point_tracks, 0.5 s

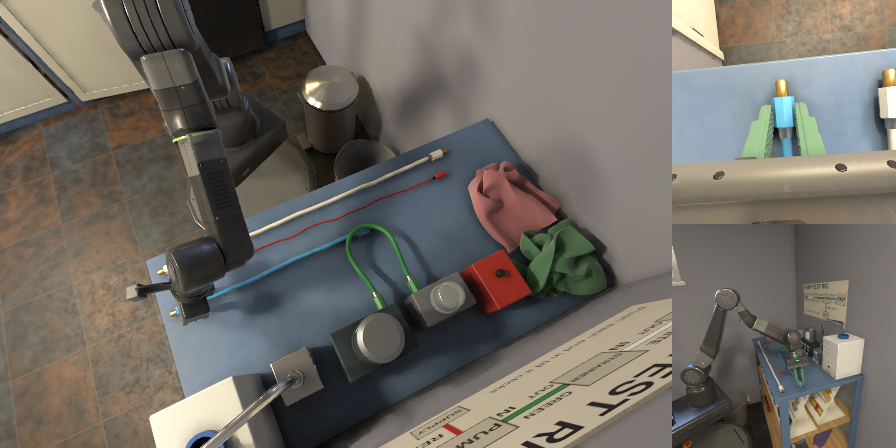R -318 176 754, -39 49 78, -41 -85 33, 20. Base. Camera 785, 0 -37 -93
0: (188.4, 286.2, 0.661)
1: (187.2, 315.1, 0.748)
2: (182.0, 297.5, 0.761)
base: (0.000, 0.000, 0.000)

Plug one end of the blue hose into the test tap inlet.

0: (185.1, 282.7, 0.644)
1: (183.5, 309.1, 0.733)
2: (180.4, 300.3, 0.740)
